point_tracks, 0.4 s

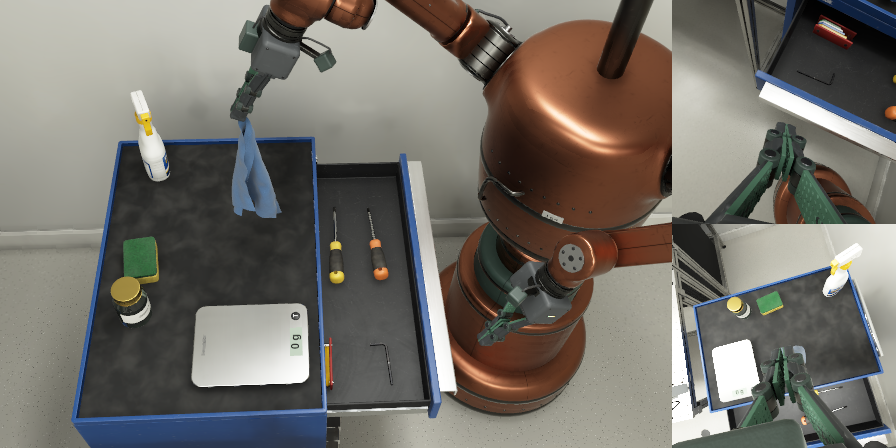R -159 -194 1200, -44 54 72, -5 -81 58, 2. L 286 211 1343, -45 60 66, -23 -79 56, 0. Camera 1369, 2 -59 -81
0: (266.5, 56.2, 1.114)
1: (239.6, 111.7, 1.193)
2: (240.0, 102.5, 1.206)
10: (527.7, 301.4, 1.264)
11: (485.9, 330.7, 1.349)
12: (489.7, 340.1, 1.338)

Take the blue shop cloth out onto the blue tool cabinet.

0: (266.0, 54.1, 1.117)
1: (240.0, 111.3, 1.194)
2: (239.1, 102.8, 1.206)
10: (523.7, 295.4, 1.260)
11: (477.2, 319.9, 1.346)
12: (483.0, 336.5, 1.327)
